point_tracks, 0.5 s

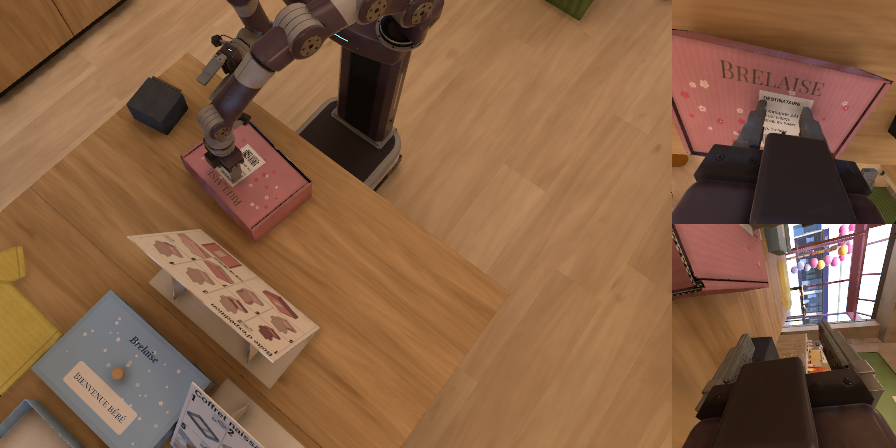R -342 -365 1429, -58 80 -15, -7 -23 -97, 94. L -281 -144 1390, -5 38 92, -69 -68 24, 48. Base. Camera 1355, 4 -37 -93
0: (235.6, 54.8, 1.447)
1: (214.5, 97.8, 1.484)
2: (201.9, 77.6, 1.373)
10: (221.1, 144.8, 1.279)
11: (219.8, 160.0, 1.398)
12: (236.5, 176.9, 1.381)
base: (0.000, 0.000, 0.000)

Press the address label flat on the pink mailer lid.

0: (235.7, 54.7, 1.447)
1: (214.6, 97.7, 1.484)
2: (202.0, 77.5, 1.373)
10: (220.8, 148.1, 1.288)
11: (219.4, 162.9, 1.408)
12: (236.0, 179.7, 1.391)
